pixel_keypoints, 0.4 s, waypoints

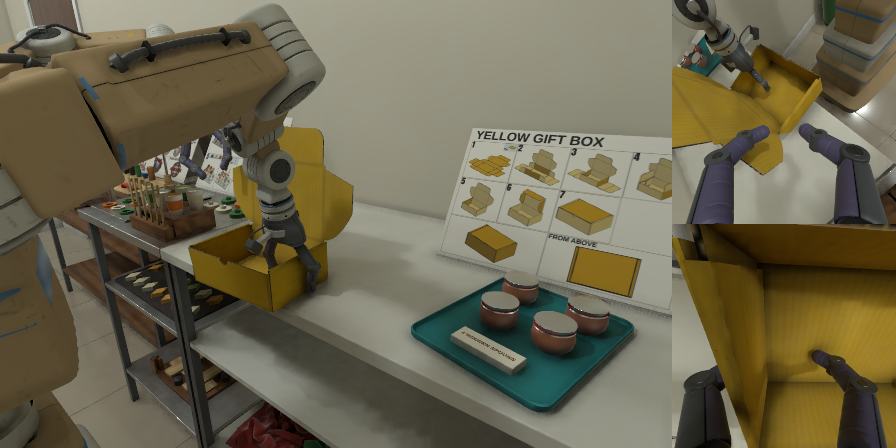R -80 107 787, 13 86 50, -81 -20 55, 65, tips 0 -41 146, 0 40 146. L -266 -119 875, 38 91 -17, -92 39 6, 33, tips 0 25 146, 0 -25 146. Base. Camera 1178, -3 -94 -33

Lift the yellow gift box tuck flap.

R445509507477598498441579506t500501499i500508503 L355334529364402502389384518t500502500i500498500 B500500500
